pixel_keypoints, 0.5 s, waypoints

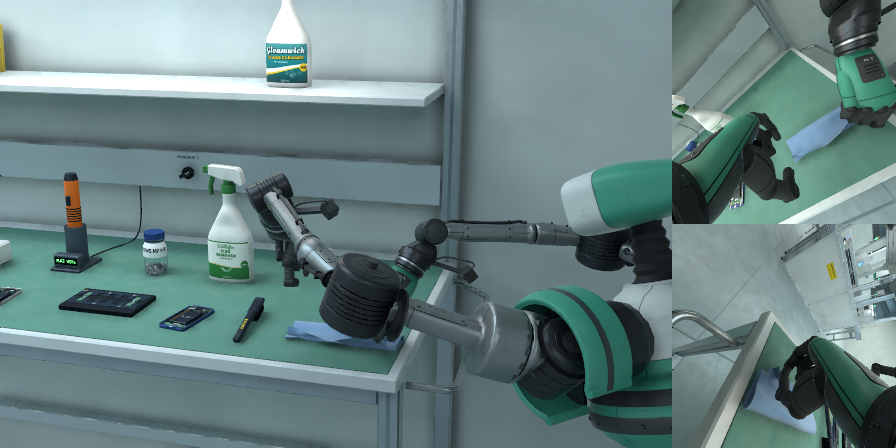R 79 214 1624, -34 81 47, -44 31 -85, 0, tips 18 41 107, 19 52 108, 7 45 63, -10 43 56, -22 42 51. L -66 108 1601, 0 96 27, -31 26 -92, 29, tips 16 -17 107, 16 -78 108, 6 -44 75, -10 -40 66, -21 -39 59. Camera 1493, 0 -96 -27

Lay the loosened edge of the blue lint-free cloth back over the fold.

R566590503544660505539667502t500506496i501494496m500500500r500500500l500500500 L463493500458593499468580502t499501500i500500500m500500499r500500499
